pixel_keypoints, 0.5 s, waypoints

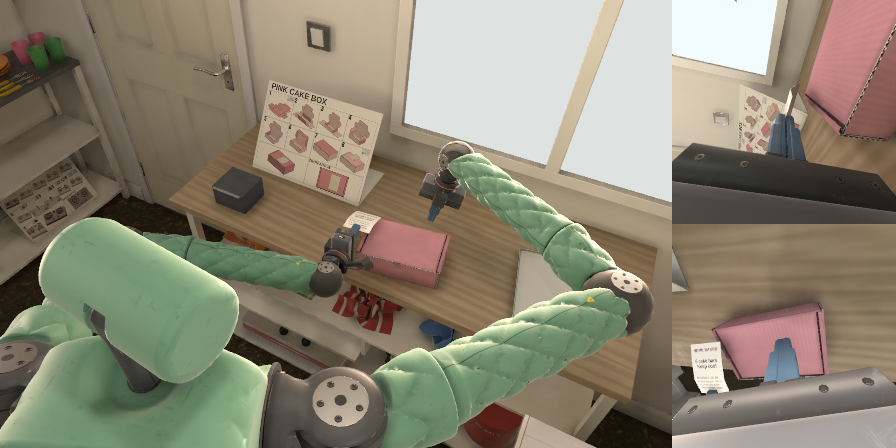R 264 -22 1416, -15 66 74, 93 36 -13, 0. L 54 15 1406, 39 -57 72, -3 78 63, 0. Base. Camera 1136, -1 -71 -71

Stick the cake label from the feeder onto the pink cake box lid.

R608440500591484500598488500 L551571479563530480564526484 B500500500
